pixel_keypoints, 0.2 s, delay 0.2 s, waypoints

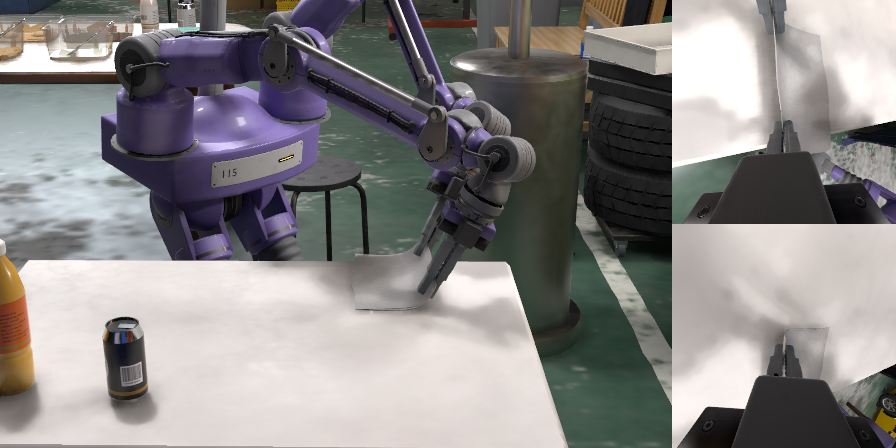R 144 100 1609, -46 83 32, -89 -44 -14, 3. L 149 46 1752, -44 90 -2, -89 -44 -14, 3. Camera 1387, -1 -94 -35

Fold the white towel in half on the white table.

R630499500604603501580585499 L618446500577531499598547501
